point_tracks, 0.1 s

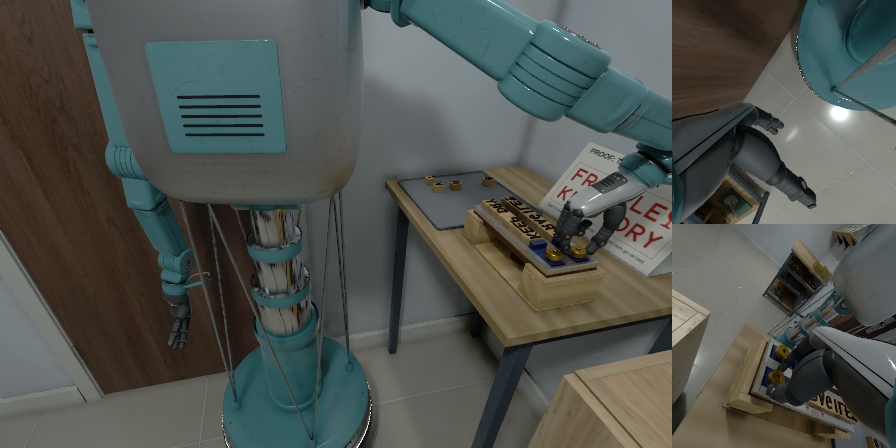R 424 42 612, 3 85 52, -100 0 5, 13, tips 15 26 125, 15 64 126, 6 43 74. L -415 309 906, -2 92 -40, 23 -38 -90, 96, tips 15 12 123, 21 -106 124, 4 -106 125. Base. Camera 1268, -3 -85 -52
0: (602.4, 184.4, 0.549)
1: (586.7, 246.7, 0.611)
2: (567.3, 246.7, 0.613)
3: (0.015, 0.026, 0.125)
4: (0.015, 0.064, 0.126)
5: (0.006, 0.043, 0.074)
10: (183.9, 295.7, 0.954)
11: (170.6, 340.1, 0.854)
12: (178.8, 343.6, 0.958)
13: (0.015, 0.012, 0.123)
14: (0.021, -0.106, 0.124)
15: (0.004, -0.106, 0.125)
base: (0.000, 0.000, 0.000)

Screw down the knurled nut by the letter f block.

0: (602.3, 185.0, 0.550)
1: (582.8, 247.2, 0.612)
2: (571.0, 247.2, 0.613)
3: (0.017, 0.046, 0.118)
4: (0.018, 0.046, 0.119)
5: (0.006, 0.043, 0.072)
